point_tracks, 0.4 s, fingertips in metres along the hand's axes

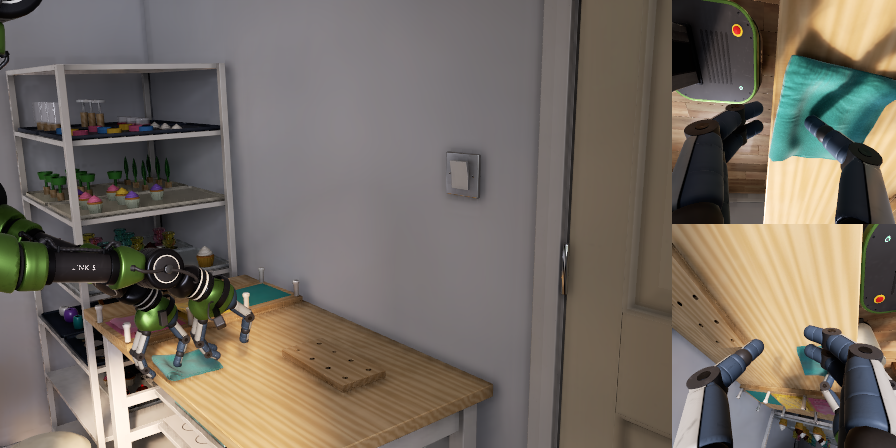R -212 234 1308, 17 82 55, -89 37 -26, 44, tips 0 -31 146, 12 30 147, -12 30 147. L -369 301 1419, 6 97 24, 79 -19 58, 46, tips 0 32 146, 12 -31 147, -12 -31 147. Base. Camera 1383, -3 -98 -21
0: (210.4, 295.8, 1.241)
1: (242.5, 335.1, 1.316)
2: (212.0, 348.7, 1.299)
3 thumb: (0.000, -0.031, 0.146)
4 index: (0.012, 0.030, 0.147)
5 middle: (-0.012, 0.030, 0.147)
10: (155.0, 311.3, 1.391)
11: (176.4, 359.1, 1.438)
12: (147.5, 368.9, 1.400)
13 thumb: (0.000, 0.032, 0.146)
14 index: (0.012, -0.031, 0.147)
15 middle: (-0.012, -0.031, 0.147)
base: (0.000, 0.000, 0.000)

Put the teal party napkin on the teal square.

0: (210.6, 295.9, 1.241)
1: (242.8, 335.0, 1.316)
2: (212.0, 348.8, 1.299)
3 thumb: (0.000, -0.032, 0.146)
10: (145.3, 317.0, 1.382)
11: (175.9, 359.5, 1.437)
12: (147.3, 373.6, 1.403)
14 index: (0.012, -0.030, 0.147)
15 middle: (-0.012, -0.030, 0.147)
